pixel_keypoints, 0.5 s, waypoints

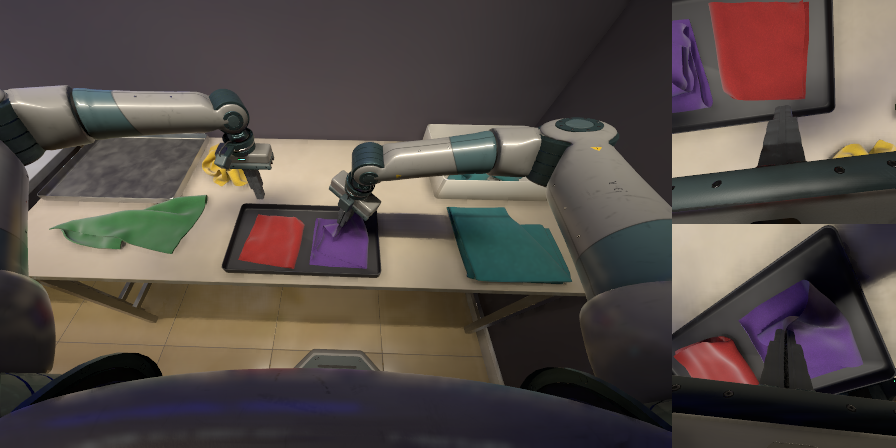R 20 -10 730, -19 45 88, 74 65 -17, 2. L -228 -90 721, 0 57 82, -100 -3 2, 0. Base. Camera 683, 0 -56 -83

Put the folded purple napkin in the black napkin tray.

R501445524501485511503489508 L412407500 B500500500
